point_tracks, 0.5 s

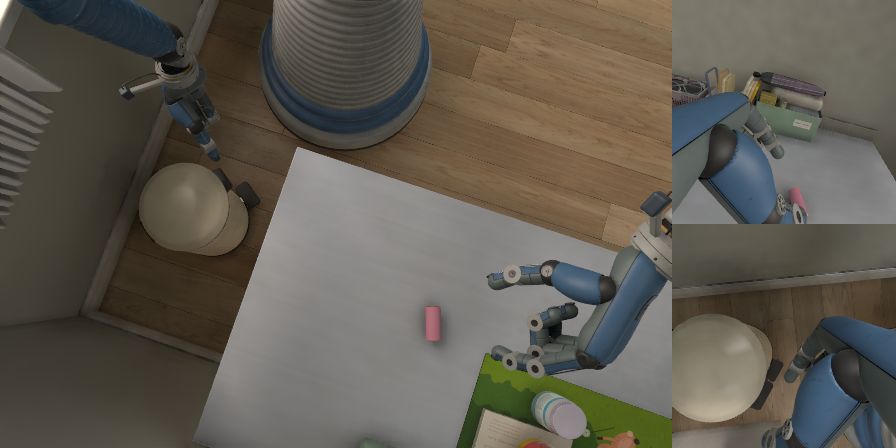R -330 -201 1210, 35 75 56, -42 -40 81, 55, tips 26 19 198, 26 130 199, 11 70 119, -18 65 106. L 263 147 734, -72 9 68, -1 -99 12, 55, tips 27 -20 198, 27 -130 200, 10 -70 120, -19 -64 106. Camera 1659, 1 -12 -99
0: (181.9, 103.3, 1.144)
1: (209.7, 149.0, 1.180)
2: (204.0, 141.2, 1.241)
3: (0.026, 0.019, 0.198)
4: (0.026, 0.130, 0.199)
5: (0.011, 0.070, 0.119)
6: (-0.018, 0.065, 0.106)
10: (587.7, 320.9, 0.651)
11: (502.5, 292.8, 0.738)
12: (505.1, 341.4, 0.729)
13: (0.027, -0.020, 0.198)
14: (0.027, -0.130, 0.200)
15: (0.010, -0.070, 0.120)
16: (-0.019, -0.064, 0.106)

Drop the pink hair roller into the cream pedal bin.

0: (188.6, 110.6, 1.195)
1: (215.1, 154.2, 1.231)
2: (209.3, 146.3, 1.292)
4: (0.027, 0.131, 0.200)
10: (568.8, 317.8, 0.703)
11: (491.3, 291.8, 0.790)
12: (493.6, 337.1, 0.781)
13: (0.027, -0.019, 0.198)
16: (-0.019, -0.064, 0.107)
